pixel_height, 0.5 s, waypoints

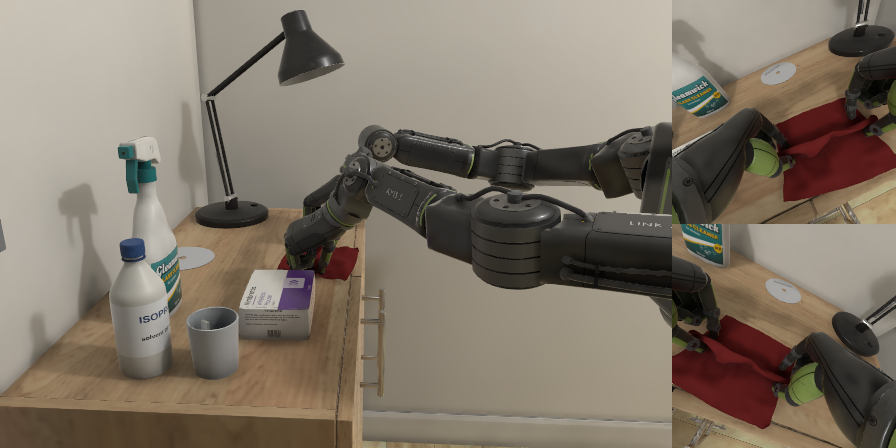R -28 390 1058, -1 97 -23, -99 1 12, 10, tips 15 28 124, 15 63 126, 6 44 74, -10 40 66, -21 39 59. L -43 389 928, 4 94 33, 99 0 -11, 2, tips 15 -33 125, 16 -57 126, 7 -43 74, -10 -40 66, -21 -39 60. Camera 405, 0 32 95, 100 0 0

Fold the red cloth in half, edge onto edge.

R320242013500500500490t500508500i501488499m500500500r500500500l500500500 L311267014500500500498t500489499i501509499m500500499l500500500
